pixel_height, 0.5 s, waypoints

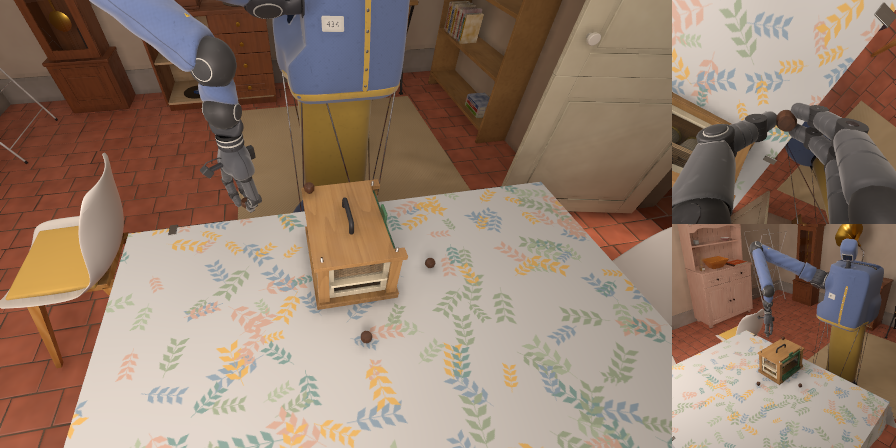R -238 632 672, 0 100 1, -64 -1 76, 15, tips 0 -20 176, 15 18 178, -15 17 177. Base. Camera 785, 0 73 68, 100 0 0

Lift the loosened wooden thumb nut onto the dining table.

R244229043500559501485t500513495i500490496m500490496 B500500500
